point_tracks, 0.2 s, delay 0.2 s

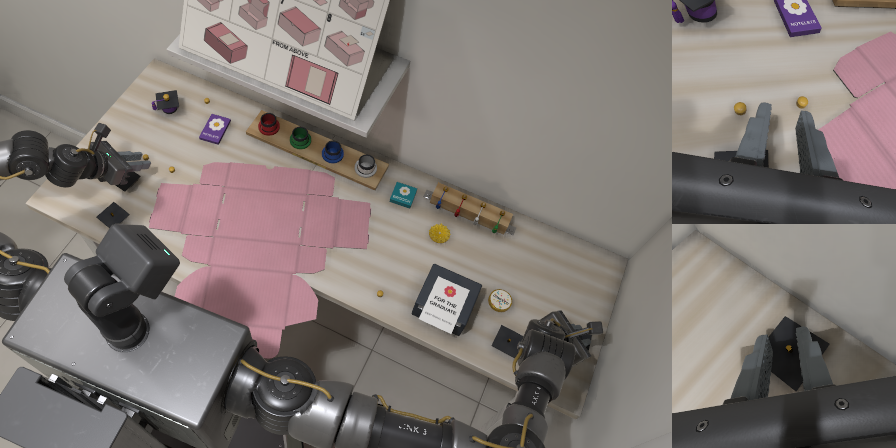R 542 248 1384, 66 7 75, 41 80 -44, 24. L -484 -157 1549, 53 -14 83, 69 64 -33, 25. Camera 2138, 3 -49 -87
0: (558.0, 338.7, 1.294)
1: (573.5, 326.3, 1.394)
2: (585.1, 343.9, 1.374)
10: (99.0, 162.5, 1.449)
11: (145.4, 165.2, 1.542)
12: (134.7, 154.1, 1.557)

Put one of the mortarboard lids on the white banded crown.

0: (557.9, 338.7, 1.294)
1: (573.5, 326.3, 1.394)
2: (585.1, 343.9, 1.374)
10: (75.6, 172.1, 1.454)
11: (124.5, 175.5, 1.545)
12: (111.8, 161.9, 1.563)
